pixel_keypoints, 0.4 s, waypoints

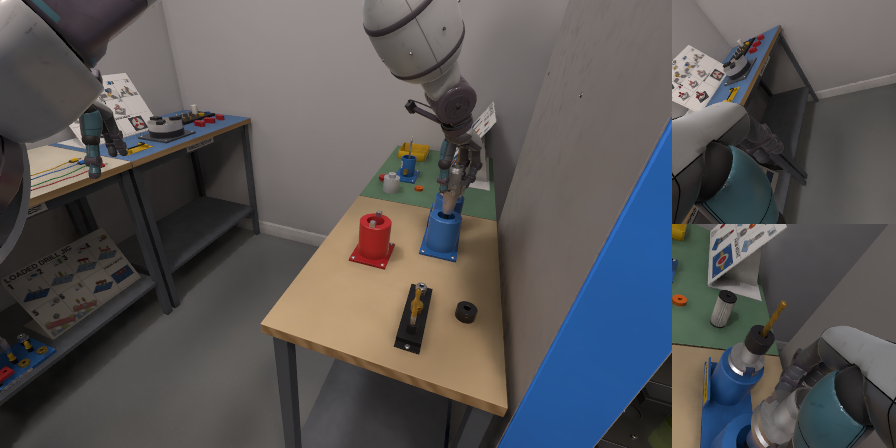R 303 -107 850, -3 86 51, 81 -28 52, 54, tips 21 21 153, 34 95 155, 8 95 154. L -519 -147 747, -2 86 51, 20 50 -84, 119, tips 21 13 152, 30 -130 154, 6 -130 154. Base. Camera 538, 2 -86 -51

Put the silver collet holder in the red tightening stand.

R625341469608417473620409470t503538490i498480496m500480494 L252320499258419499283388499 B499500500
